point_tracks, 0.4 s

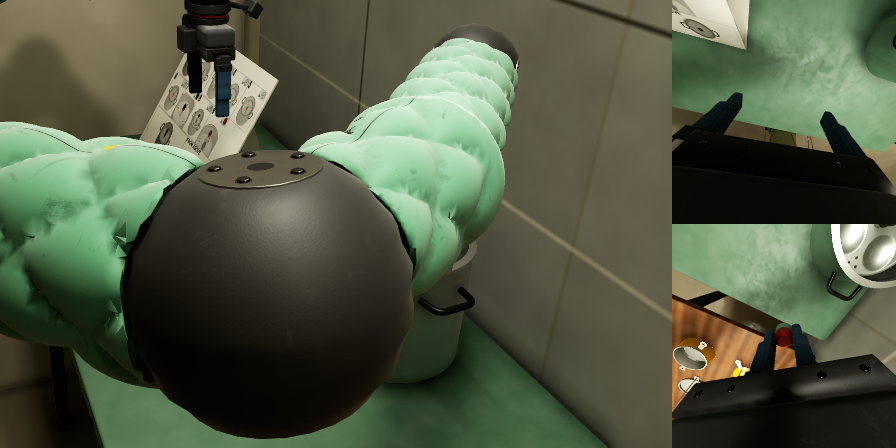R 118 33 861, -8 88 46, 39 -40 83, 24. L -204 -203 1252, -7 88 46, 48 43 -76, 110. Base. Camera 1485, 7 -88 -46
0: (458.8, 152.3, 0.806)
1: (436.8, 262.1, 0.843)
2: (447.7, 245.0, 0.879)
10: (207.0, 20.4, 1.197)
11: (222.5, 109.0, 1.203)
12: (193.5, 83.7, 1.302)
base: (0.000, 0.000, 0.000)

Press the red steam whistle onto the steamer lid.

0: (458.1, 151.2, 0.806)
1: (439.3, 256.5, 0.853)
2: (444.5, 248.5, 0.870)
10: (176.2, 11.7, 1.232)
11: (191.1, 97.8, 1.238)
12: (165.1, 73.9, 1.336)
